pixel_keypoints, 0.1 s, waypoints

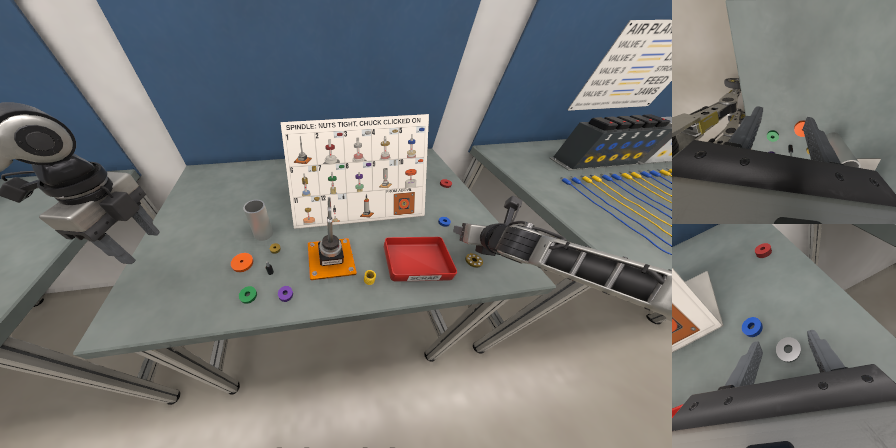R 385 20 640, 14 -9 99, 98 13 -13, 64. L -371 36 421, 0 70 72, 10 -72 69, 58. Base. Head 0 46. Camera 509, 0 -70 -72

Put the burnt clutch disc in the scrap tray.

R644515430606503444638509442 L254452500 B500500500 E495497
